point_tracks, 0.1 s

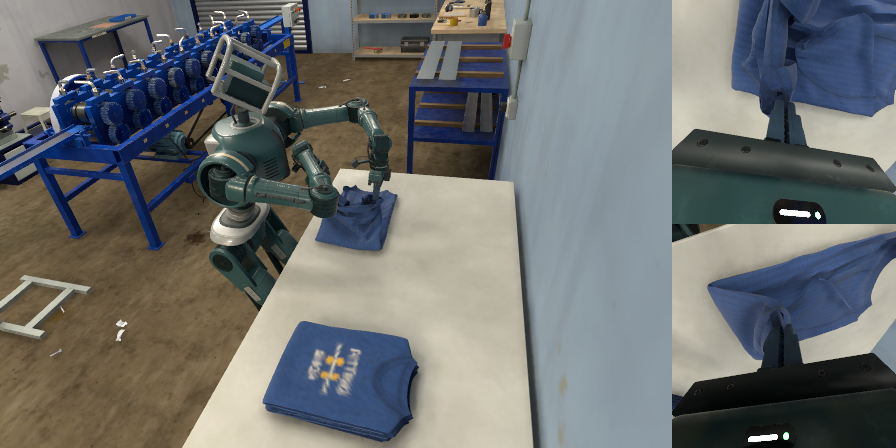R -28 -115 1649, 43 69 58, 25 -71 66, 4. L 147 -102 1588, -1 81 59, 27 -56 78, 3. Base. Camera 1817, -7 -81 -58
0: (313.0, 168.6, 1.580)
1: (326.7, 194.9, 1.641)
2: (328.4, 190.7, 1.657)
10: (377.5, 166.0, 1.517)
11: (375.8, 193.5, 1.597)
12: (374.5, 196.7, 1.579)
base: (0.000, 0.000, 0.000)

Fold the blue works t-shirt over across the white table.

0: (312.9, 168.5, 1.580)
1: (326.8, 194.4, 1.643)
2: (328.2, 190.9, 1.656)
10: (377.6, 166.1, 1.517)
11: (375.7, 193.7, 1.596)
12: (374.6, 196.5, 1.580)
base: (0.000, 0.035, 0.000)
